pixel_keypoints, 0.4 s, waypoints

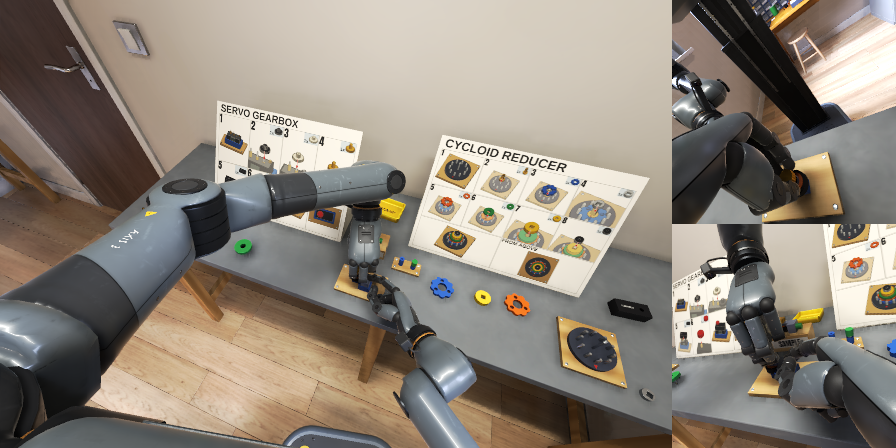R 68 183 670, -76 12 63, 35 -74 57, 0, tips 35 77 94, 30 110 120, 6 40 65, -13 38 59. L 49 107 702, 0 64 77, 1 -77 64, 13, tips 17 -30 124, 25 -59 125, 6 -60 124, -13 -42 58. Base. Camera 671, 0 -64 -77

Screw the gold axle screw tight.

R577624508527626506530616507t500500500i499492503m500500500r500500500 L522522501519559498520573505t500498500i500500499m500501500r500501505 B500500500
